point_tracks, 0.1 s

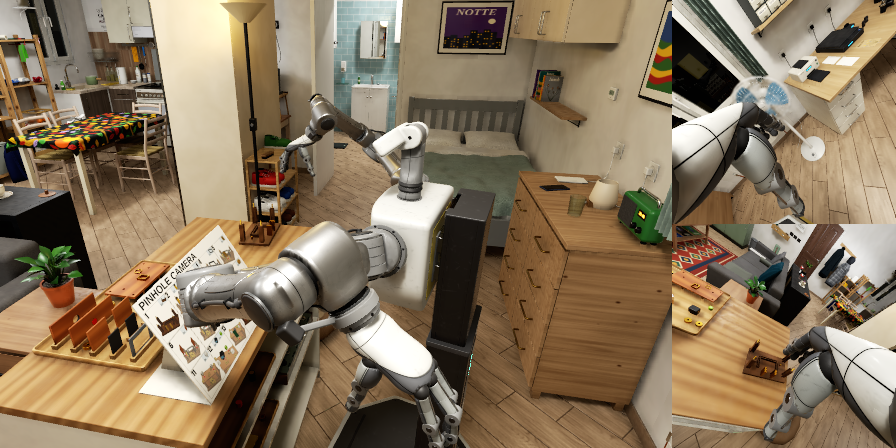R -144 -195 1551, 0 91 42, -90 -18 38, 104, tips 9 -10 133, 25 112 135, 7 113 135, -11 113 131. L 74 255 530, 0 91 42, -90 -18 40, 104, tips 9 10 133, 25 -112 135, 6 -113 135, -11 -113 131. Base. Camera 808, 0 -91 -42
0: (295.0, 138.6, 1.500)
1: (311.0, 172.9, 1.527)
2: (282.0, 168.4, 1.575)
3: (0.009, -0.010, 0.133)
4: (0.025, 0.112, 0.135)
5: (0.007, 0.113, 0.135)
6: (-0.011, 0.113, 0.131)
10: (399.0, 350.1, 0.479)
11: (348.7, 406.0, 0.554)
12: (441.8, 442.9, 0.505)
13: (0.009, 0.010, 0.133)
14: (0.025, -0.112, 0.135)
15: (0.006, -0.113, 0.135)
16: (-0.011, -0.113, 0.131)
base: (0.000, 0.000, 0.000)

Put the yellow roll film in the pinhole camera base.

0: (295.0, 138.7, 1.501)
1: (310.8, 172.9, 1.528)
2: (281.9, 168.5, 1.575)
10: (398.3, 349.9, 0.479)
11: (348.2, 405.9, 0.555)
12: (441.2, 442.7, 0.505)
base: (-0.005, 0.007, -0.073)
